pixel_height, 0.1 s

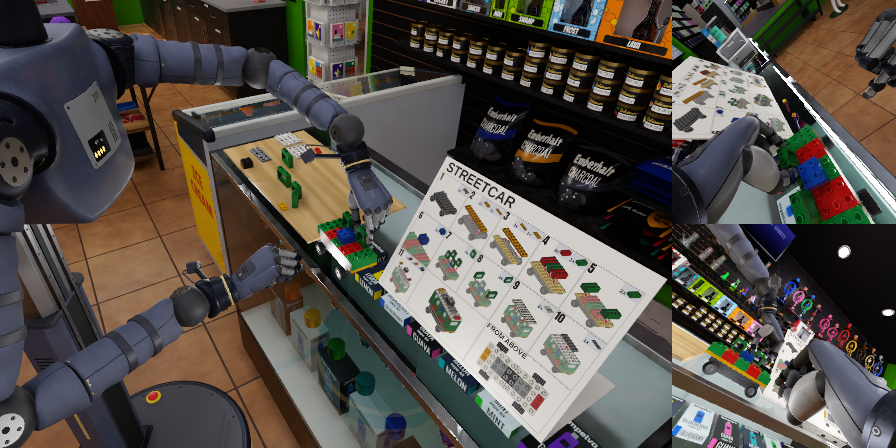R -74 601 698, 77 50 39, 45 -86 23, 0, tips 21 44 80, 18 47 124, 6 43 74, -10 40 66, -22 39 60. L 60 589 796, 0 100 -2, -47 2 88, 18, tips 15 -24 124, 15 -67 126, 7 -45 62, -10 -43 56, -22 -42 51. Base. Camera 674, 0 58 82, 100 0 0

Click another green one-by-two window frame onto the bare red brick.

R298267073t500501500i500500500m500500500r500500500l500500500 L363234084500500500504t500503500i500497500m500500500r500500500l500500500 B500500500
